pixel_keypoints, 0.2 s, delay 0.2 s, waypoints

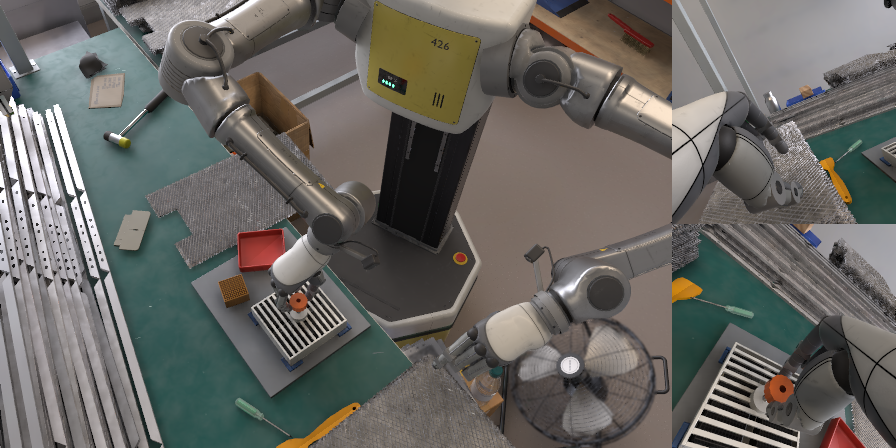R -71 144 1033, -3 57 82, -87 38 -30, 16, tips 15 28 134, 17 71 135, 7 49 67, -11 46 60. L 176 204 850, -54 54 65, 69 -16 71, 22, tips 14 -24 134, 17 -78 136, 7 -47 80, -11 -43 71. Base. Camera 1026, 2 -58 -82

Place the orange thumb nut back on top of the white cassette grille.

R458570509465613506456620510t503526492i503475491m500499501r500500500 L670648500621690502605704498t500500500i500500500m500500499r500500499 B501500500
